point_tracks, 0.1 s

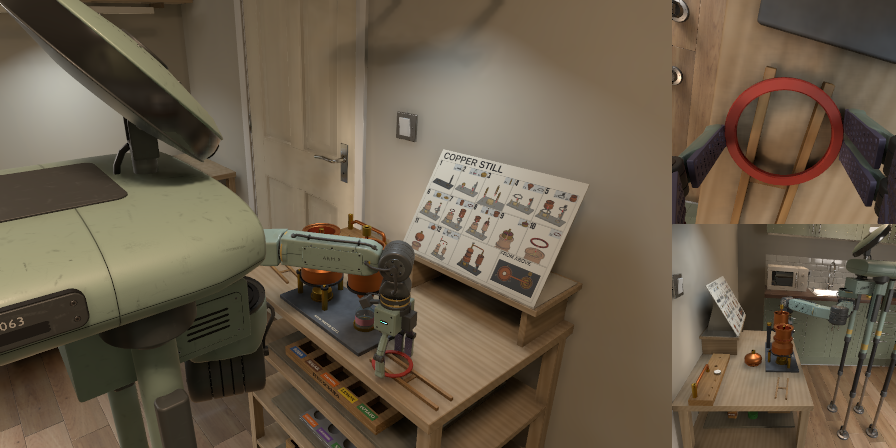R 126 303 1092, 1 93 38, 60 -30 74, 90. Base. Camera 715, 0 -93 -38
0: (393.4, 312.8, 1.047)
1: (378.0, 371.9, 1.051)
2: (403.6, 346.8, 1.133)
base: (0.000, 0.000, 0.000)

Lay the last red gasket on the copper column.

0: (393.7, 306.4, 1.041)
1: (379.2, 364.9, 1.048)
2: (403.1, 341.8, 1.124)
